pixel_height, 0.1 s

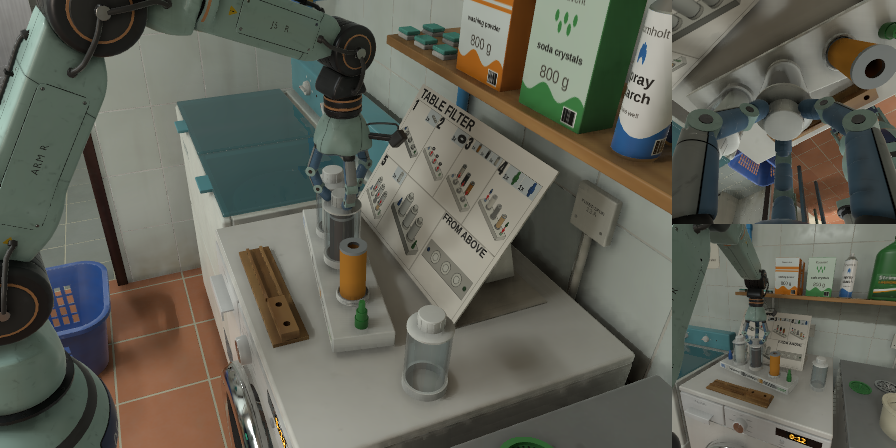R 10 484 847, 0 100 0, -72 0 -70, 33, tips 0 -25 146, 21 12 146, -22 12 146. Base. Camera 659, 0 54 84, 100 0 0

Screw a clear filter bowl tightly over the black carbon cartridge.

R342194174499495500506t500496500i503503500m496502500 B500500500
